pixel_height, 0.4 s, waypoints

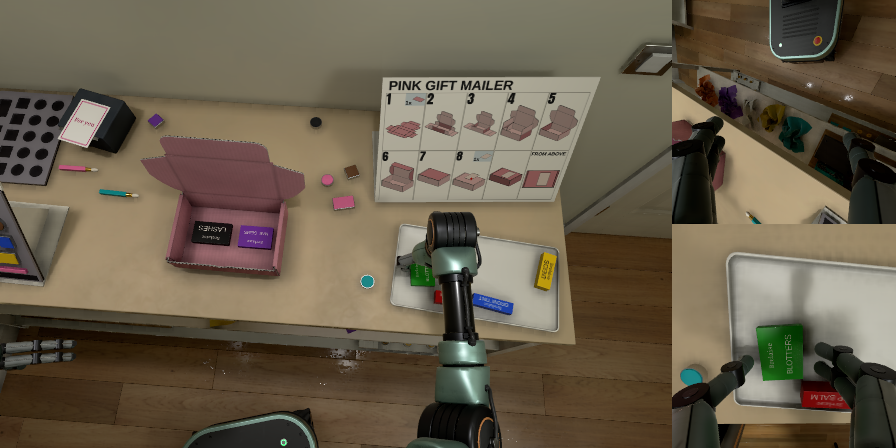R 194 970 255, 0 100 0, 100 0 -3, 66, tips 0 -42 146, 12 41 146, -12 41 147. L -560 916 64, 46 89 8, -87 46 -15, 126, tips 0 75 145, 12 -74 147, -12 -74 147. Base. Camera 1004, 0 94 34, 100 0 0

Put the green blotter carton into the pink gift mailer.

R423270017500500500499t500500500i500500500m500500500 L040357088t500500500i500500500m500500500 B500500500
